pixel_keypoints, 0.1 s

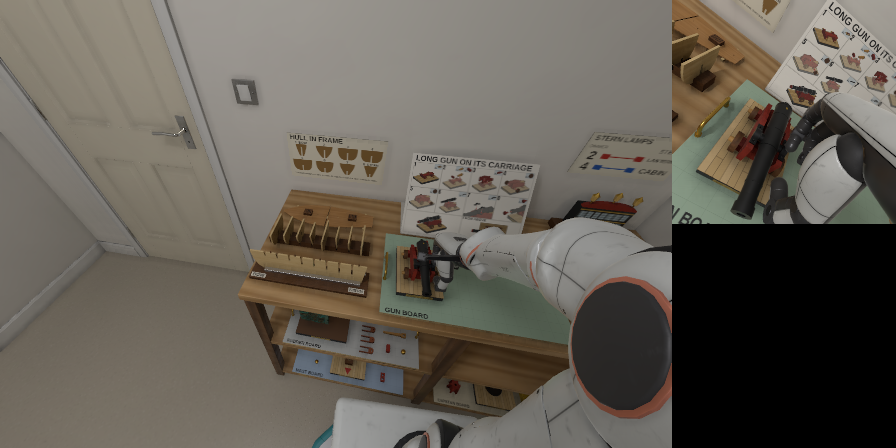R 289 143 789, -2 71 71, 18 -69 70, 24, tips 23 34 155, 24 98 156, 9 62 105, -14 57 93, -31 55 84. Base. Camera 1538, 0 -72 -69

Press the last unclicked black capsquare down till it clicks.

R612533502599582501598564501t500500500i500500501m500500500r500500500l500500499 B500500500
